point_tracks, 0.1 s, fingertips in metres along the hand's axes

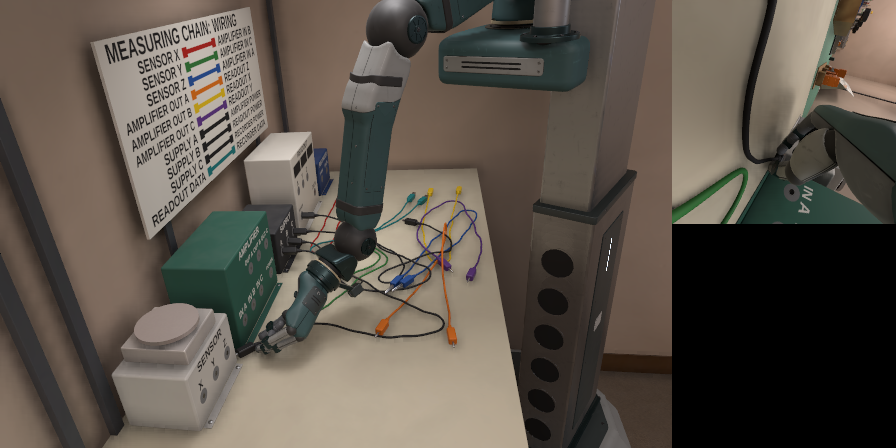R -125 202 879, -79 51 34, -5 50 -86, 4, tips 15 33 124, 15 62 125, 6 43 74. Base. Camera 567, -9 -89 -44
0: (316.7, 308.0, 0.837)
1: (264.2, 334.7, 0.889)
2: (261.8, 344.6, 0.868)
3 thumb: (0.015, 0.033, 0.124)
4 index: (0.015, 0.062, 0.125)
5 middle: (0.006, 0.043, 0.074)
base: (0.000, 0.000, 0.000)

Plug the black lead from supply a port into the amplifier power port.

0: (316.5, 307.9, 0.838)
1: (263.9, 335.4, 0.888)
2: (261.8, 343.9, 0.870)
3 thumb: (0.015, 0.036, 0.124)
4 index: (0.015, 0.062, 0.124)
